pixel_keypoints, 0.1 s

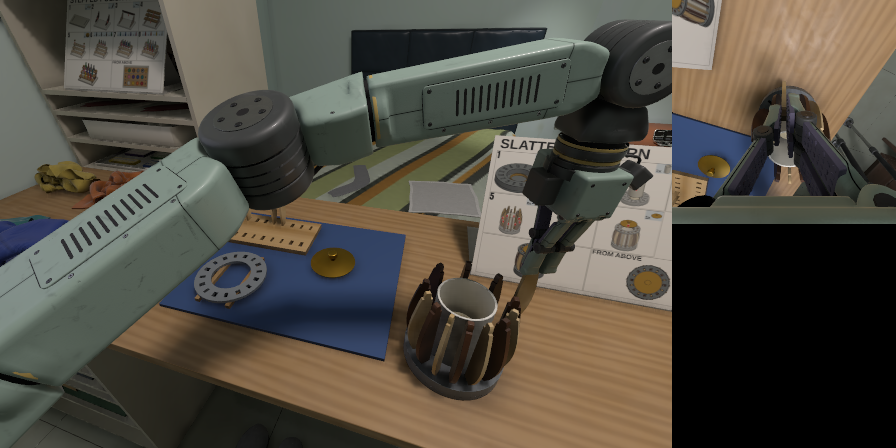R 281 50 429, 2 82 57, 7 57 -82, 5. Base. Camera 1265, -2 -82 -57

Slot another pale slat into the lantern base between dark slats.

R718450482681558479690572487 B500500500
